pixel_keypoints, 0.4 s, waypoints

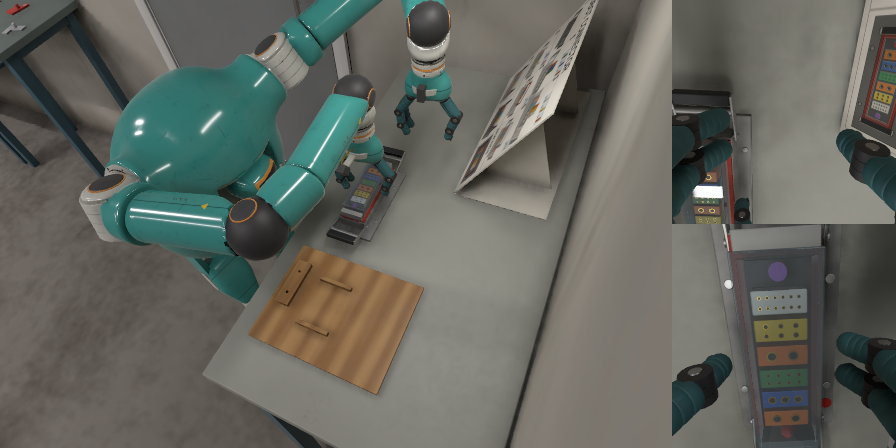R 65 -84 982, 14 59 79, -88 -29 38, 69, tips 0 -43 145, 12 42 146, -12 43 147. L 192 -198 959, 16 59 79, 88 28 -39, 70, tips 0 44 146, 12 -43 147, -12 -43 147. Base. Camera 793, -15 -60 -79

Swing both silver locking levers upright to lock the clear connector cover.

R521363471548436472507419476t500500500i500500500m500501500 L579280524595356527566347517t500487500i500512500m500512500
